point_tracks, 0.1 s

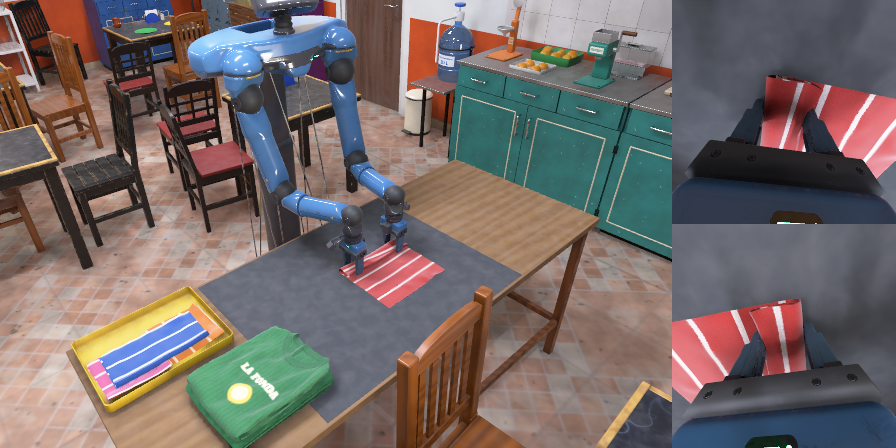R 62 157 1850, 3 83 56, -65 -41 64, 55. L 220 82 1955, 4 83 56, 65 40 -64, 55. Base. Camera 1981, -3 -83 -56
0: (351.6, 239.4, 1.783)
1: (359.1, 270.7, 1.826)
2: (345.3, 261.2, 1.874)
10: (392.7, 218.3, 1.888)
11: (399.0, 248.5, 1.931)
12: (385.0, 240.1, 1.979)
base: (0.000, 0.000, 0.000)

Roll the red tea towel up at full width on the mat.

0: (349.6, 237.6, 1.788)
1: (359.5, 269.7, 1.821)
2: (345.1, 261.3, 1.875)
10: (391.0, 217.1, 1.893)
11: (399.6, 247.7, 1.926)
12: (384.8, 240.3, 1.980)
